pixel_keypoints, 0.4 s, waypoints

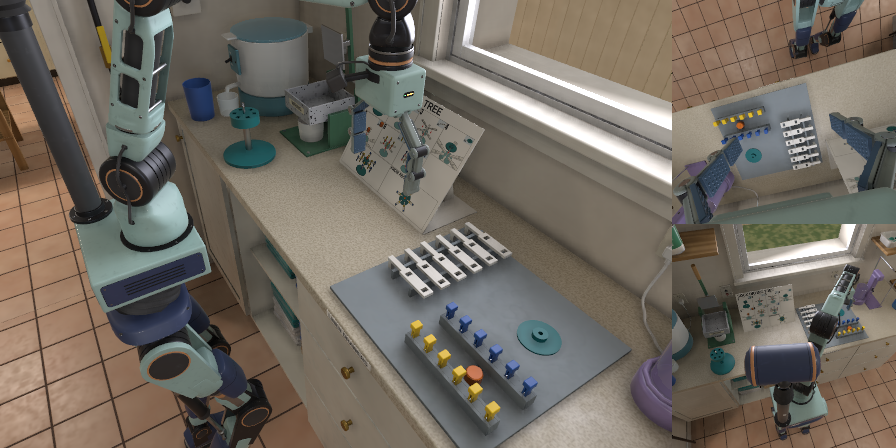R 78 -90 785, 0 78 63, -52 -54 67, 138. Base. Camera 793, 0 -78 -63

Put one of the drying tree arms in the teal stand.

R553343546563463561534413525
